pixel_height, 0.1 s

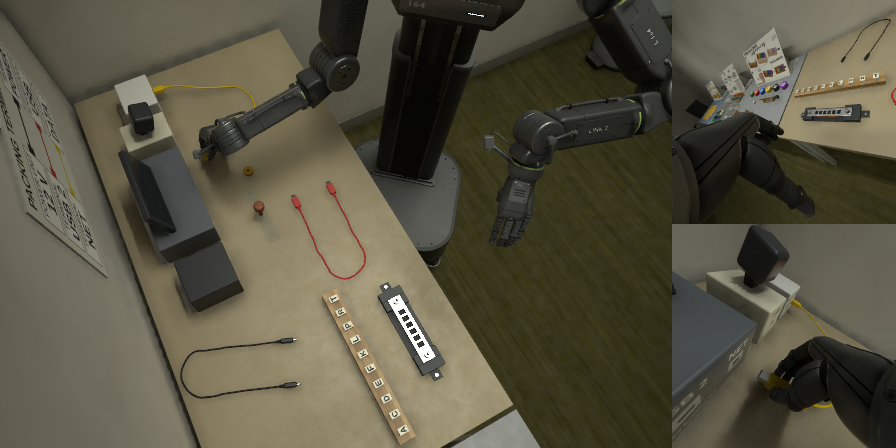R -329 1151 738, -21 97 -11, -46 0 89, 12, tips 13 27 104, 20 51 105, 5 51 105, -9 36 47, -18 35 43. L 338 945 449, 0 100 0, 23 0 97, 81, tips 13 10 103, 18 -89 104, 3 -89 105, -11 -90 102, -24 -88 86. Base. Camera 1198, 1 91 42, 100 -1 0

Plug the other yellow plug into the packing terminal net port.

R208152047500500500488t501514495i499493497m499494497r500500500l500500500 L496219253500500500500 B500500500
